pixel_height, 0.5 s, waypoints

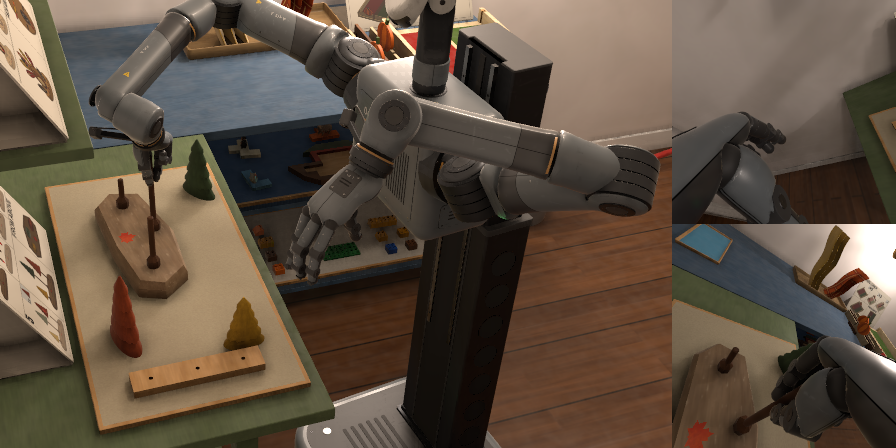R -319 1115 1649, -1 100 -1, 9 1 100, 0, tips 16 36 123, 24 55 125, 6 51 123, -13 41 58. L 32 880 1130, 0 100 0, 72 0 69, 96, tips 17 13 122, 29 -106 123, 6 -107 125, -18 -107 121. Camera 1297, 3 59 80, 100 -5 0

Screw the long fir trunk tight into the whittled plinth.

R150175182499618499499t504519493i499488495m500495497r500500500 L325247418
